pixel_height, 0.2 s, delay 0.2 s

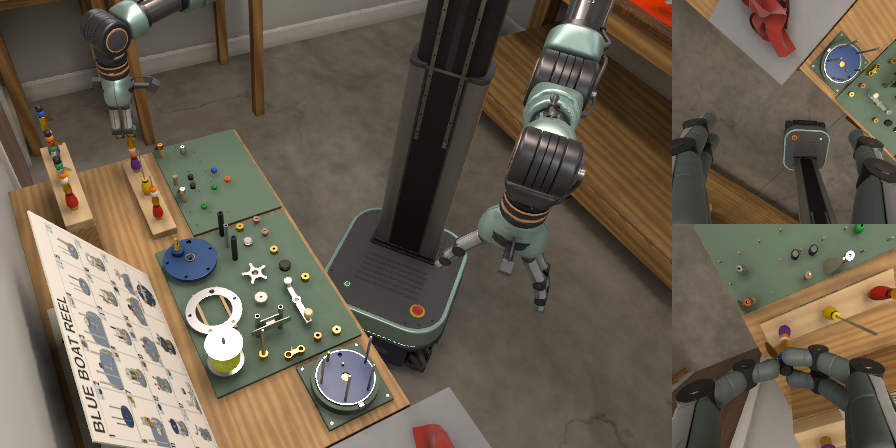R -384 875 1011, 0 100 0, 15 0 -99, 2, tips 0 -12 129, 12 6 130, -12 9 130. L 278 696 519, 0 100 0, -92 0 39, 126, tips 0 75 145, 12 -74 147, -12 -74 147. Base. Camera 1007, 6 75 66, 100 -7 0

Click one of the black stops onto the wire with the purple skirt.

R126128134500500500498t500500500i500500500m500500500 L490280311500500500500
